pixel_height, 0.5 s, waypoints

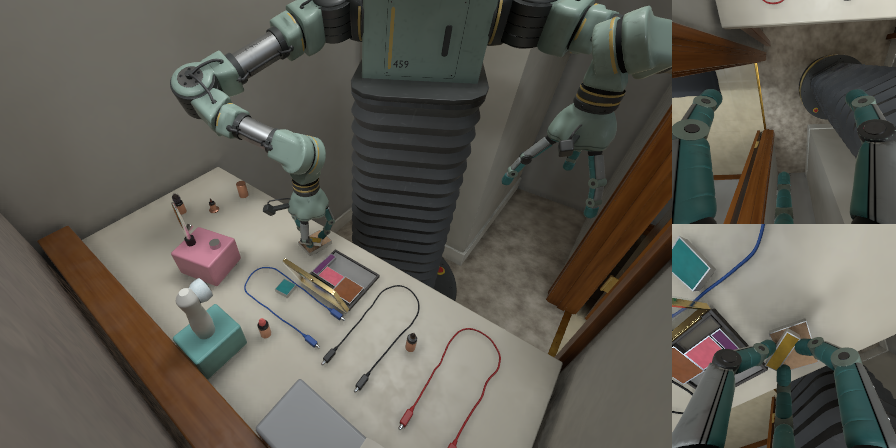R -81 604 601, 0 100 0, 21 0 98, 27, tips 0 -19 149, 20 11 147, -20 11 147. L 396 392 515, 0 100 0, -97 0 22, 142, tips 0 82 147, 71 -41 147, -71 -41 147. Base. Camera 652, -2 68 73, 100 3 0

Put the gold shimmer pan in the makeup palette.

R335244046500542500496t500503499i500498500m500498500 L554182260 B500500500
